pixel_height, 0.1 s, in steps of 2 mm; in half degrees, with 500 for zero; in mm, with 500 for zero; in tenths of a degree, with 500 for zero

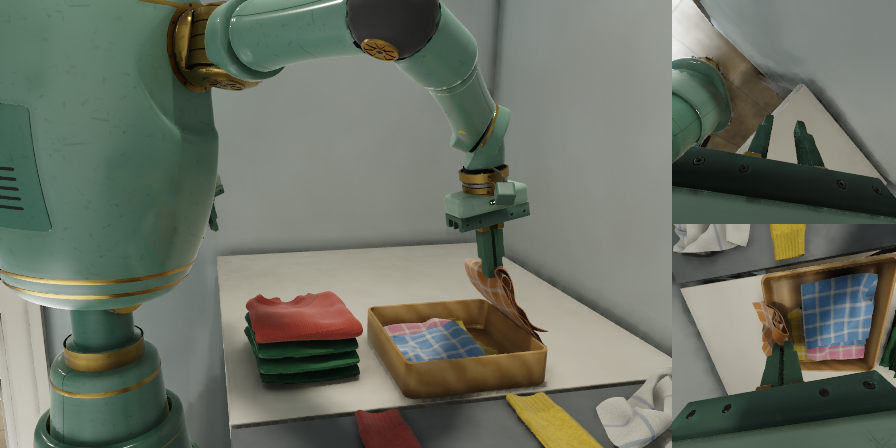R 234 276 863, 16 99 4, -94 16 -31, 3. L -288 335 1318, 14 95 27, 69 -29 66, 30. Base. Camera 1222, 0 24 97, 100 -1 0

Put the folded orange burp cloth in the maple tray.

R482274468501500497502 L205228444
